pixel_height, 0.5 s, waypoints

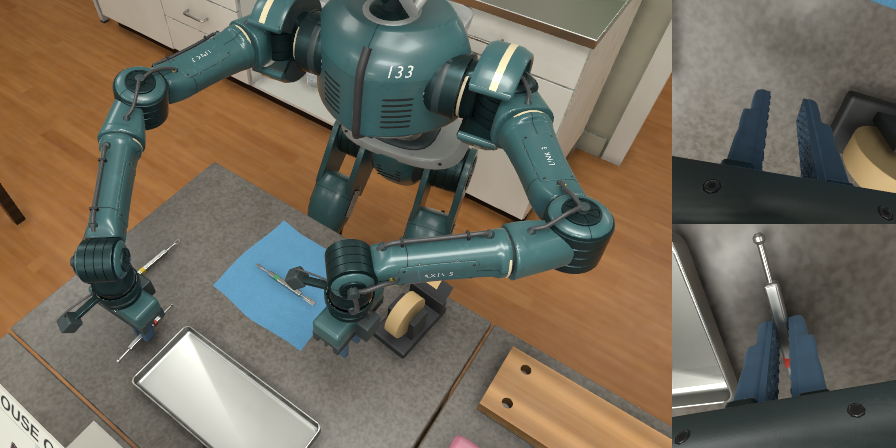R -343 855 450, 0 100 -1, -84 1 55, 9. L 10 797 397, 0 100 0, 62 0 78, 22. Base. Camera 877, -1 78 62, 100 1 0

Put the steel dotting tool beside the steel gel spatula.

R181307053500447500491 L347341081 B500500500
